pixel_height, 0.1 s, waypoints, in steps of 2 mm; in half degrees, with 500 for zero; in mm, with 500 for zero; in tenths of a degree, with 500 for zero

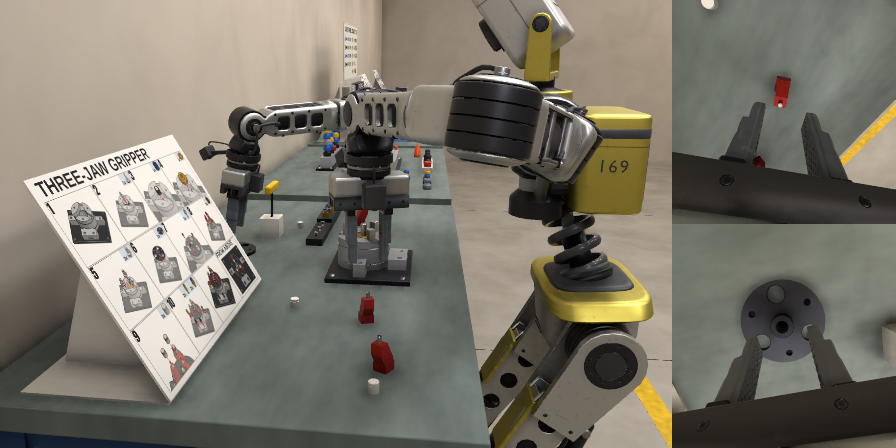R -211 336 1257, -17 99 2, 16 0 99, 44. L 47 288 899, 0 100 0, 99 0 17, 36. Base. Camera 1257, 0 26 97, 100 0 0

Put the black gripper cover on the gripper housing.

R234222461500500501500 L367252485500501499500 B500500500
